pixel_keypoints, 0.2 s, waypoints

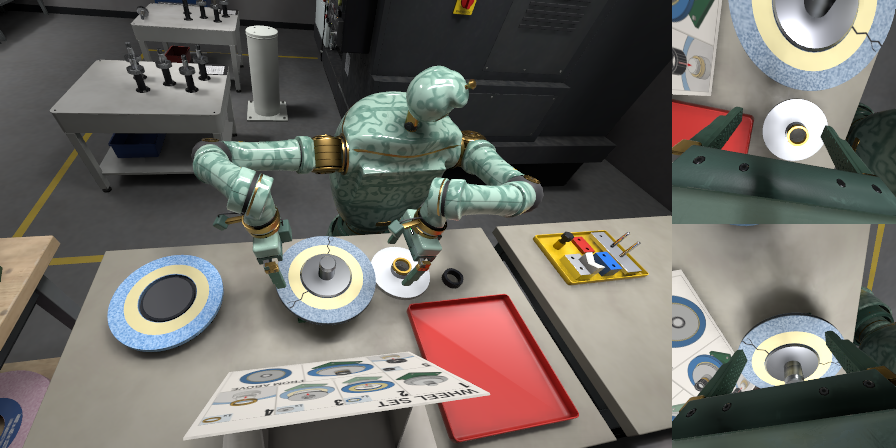R -127 82 672, 10 64 76, -15 -74 65, 110. L 155 86 724, -29 65 71, -16 -76 63, 110. Base. Camera 731, 10 -67 -74

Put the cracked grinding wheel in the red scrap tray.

R418514516434602511433527516 L572503512542519509556585509 B500500500
